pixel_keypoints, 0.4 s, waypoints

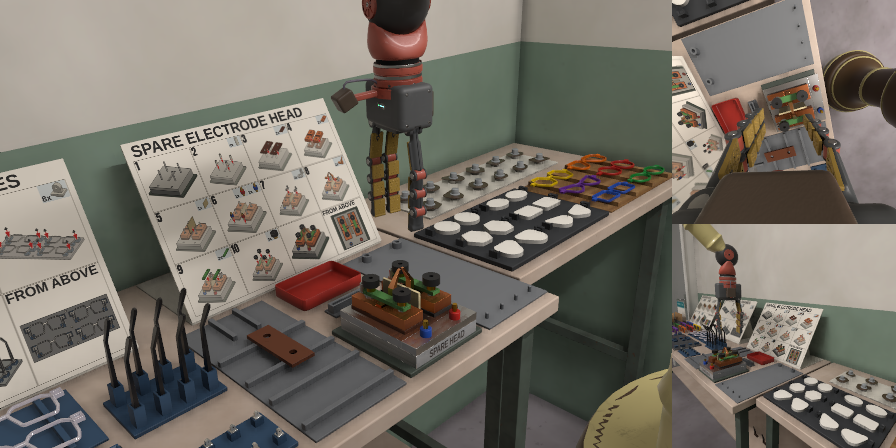R 91 -22 919, 5 92 38, 47 31 -83, 63. Base. Camera 1342, -5 -92 -38

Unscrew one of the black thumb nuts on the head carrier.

R560367518565477506558498530 B500500500
